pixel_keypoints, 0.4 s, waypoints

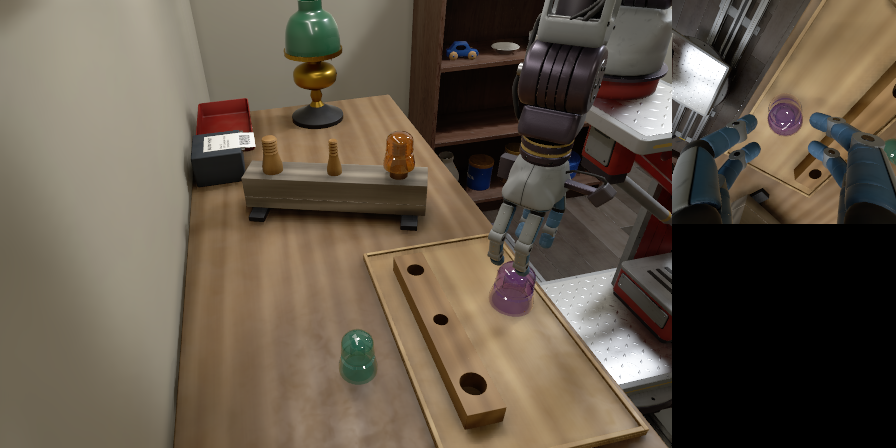R 268 34 701, 5 81 59, -67 46 -58, 58, tips 18 -37 146, 18 37 146, -18 37 147, -18 -37 147. Base. Camera 566, -5 -81 -59

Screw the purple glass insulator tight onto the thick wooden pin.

R696456524691540519669578524t500502500i500498500m500498500r500502500 B500501500
